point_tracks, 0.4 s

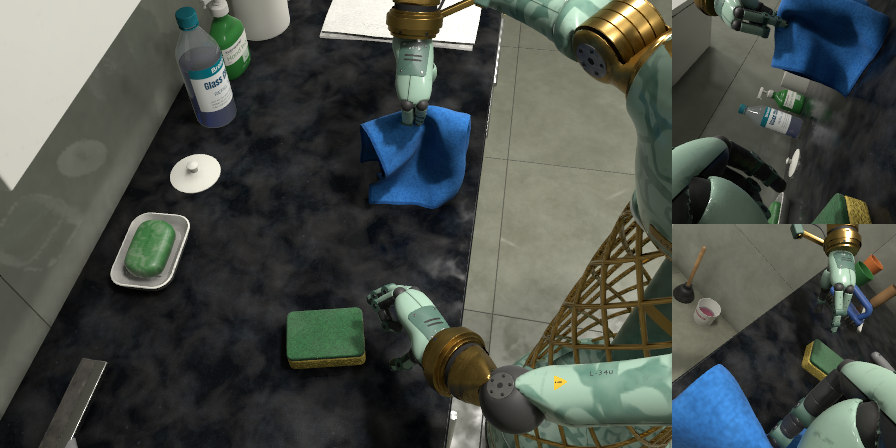R 106 -136 806, 11 44 89, -21 89 -41, 2, tips 11 24 105, 15 39 104, 5 38 53. L 55 120 700, -42 36 83, 31 92 -24, 43, tips 13 -1 104, 13 -77 105, 6 -37 62. Camera 724, -7 -59 -81
0: (417.0, 55.3, 0.700)
1: (418.1, 111.4, 0.811)
2: (415.4, 125.4, 0.802)
3: (0.011, 0.024, 0.105)
4: (0.015, 0.039, 0.104)
5: (0.005, 0.038, 0.053)
10: (445.1, 302.5, 0.600)
11: (393.4, 356.3, 0.693)
12: (374.9, 302.8, 0.707)
13: (0.013, -0.001, 0.104)
14: (0.013, -0.077, 0.105)
15: (0.006, -0.037, 0.062)

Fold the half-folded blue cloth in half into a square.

0: (422.3, 45.5, 0.739)
1: (422.5, 101.3, 0.850)
2: (420.2, 113.2, 0.841)
3: (0.013, 0.034, 0.103)
4: (0.016, 0.030, 0.101)
5: (0.005, 0.037, 0.053)
10: (445.0, 301.9, 0.600)
11: (393.4, 355.8, 0.693)
12: (374.9, 302.4, 0.708)
14: (0.013, -0.078, 0.105)
